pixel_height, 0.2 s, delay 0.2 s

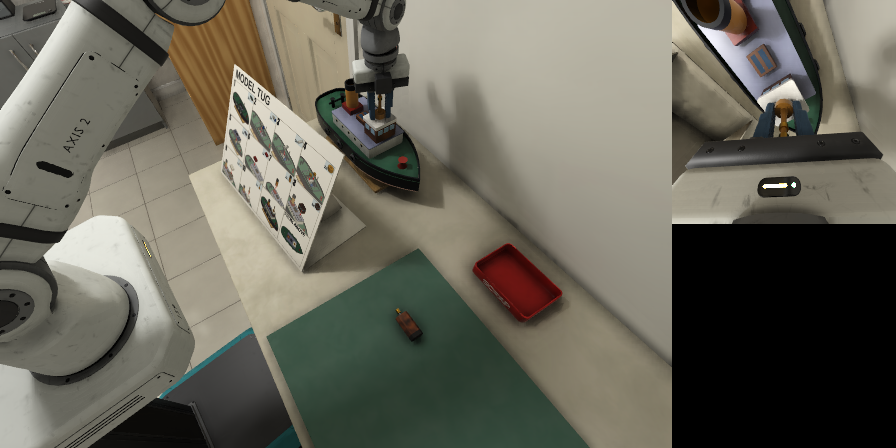R 52 496 649, 0 100 0, 100 0 9, 25. Base. Camera 675, -8 82 57, 99 10 0

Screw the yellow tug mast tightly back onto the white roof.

R379112178500540500515 B500500500
